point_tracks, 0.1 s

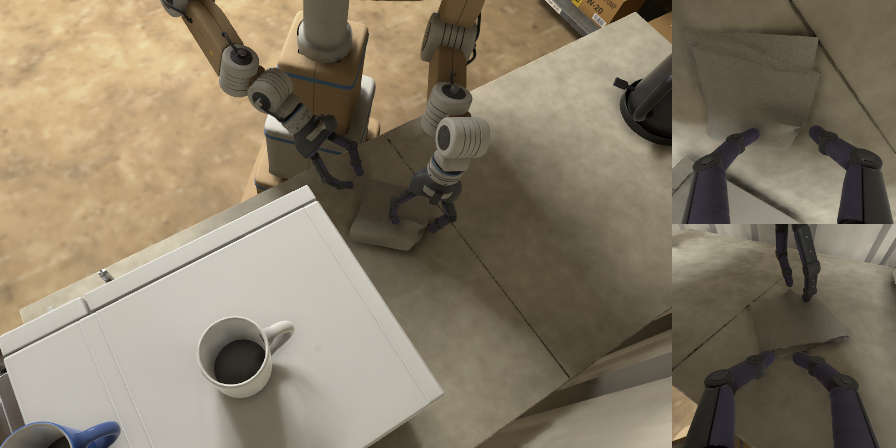R 34 -96 1073, 67 66 33, -54 74 -39, 20, tips 0 -19 146, 0 18 146. L 155 -2 1030, -20 58 79, 97 23 8, 57, tips 0 37 146, 0 -36 147. Camera 1837, 5 -44 -90
0: (311.2, 133.5, 1.034)
1: (356.8, 168.9, 1.081)
2: (346.4, 182.8, 1.065)
3: (0.000, -0.019, 0.146)
4: (0.000, 0.018, 0.146)
10: (435.9, 182.6, 0.935)
11: (432.9, 226.4, 1.033)
12: (395.3, 217.4, 1.026)
13: (0.000, 0.037, 0.146)
14: (0.000, -0.036, 0.147)

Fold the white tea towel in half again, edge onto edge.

0: (311.2, 133.5, 1.034)
1: (356.9, 168.8, 1.081)
2: (346.3, 182.9, 1.065)
3: (0.000, -0.018, 0.146)
4: (0.000, 0.018, 0.147)
10: (435.3, 184.4, 0.941)
11: (432.4, 227.9, 1.039)
12: (394.9, 218.9, 1.032)
13: (0.000, 0.036, 0.146)
